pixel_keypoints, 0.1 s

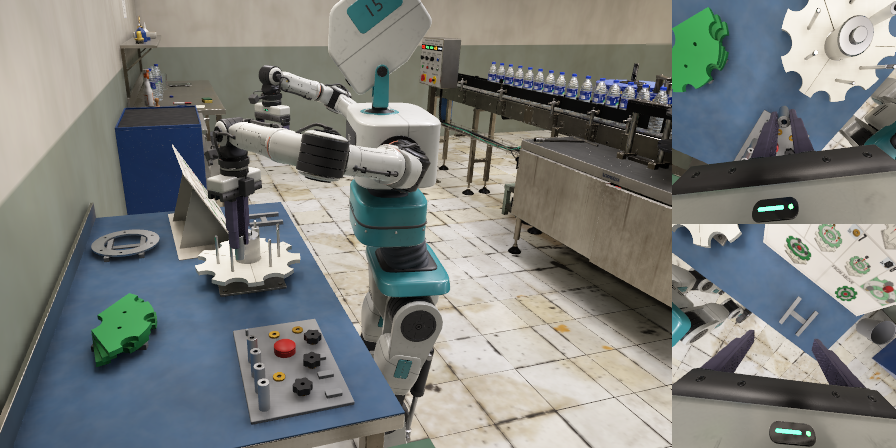R -213 -238 1780, -1 93 37, -73 -26 63, 108. L -230 40 1239, -1 93 36, 55 -30 78, 21. Base. Camera 699, 1 -93 -37

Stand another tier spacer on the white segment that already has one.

R436342500449399500425389500 L397431543403498536397502550 B500500500
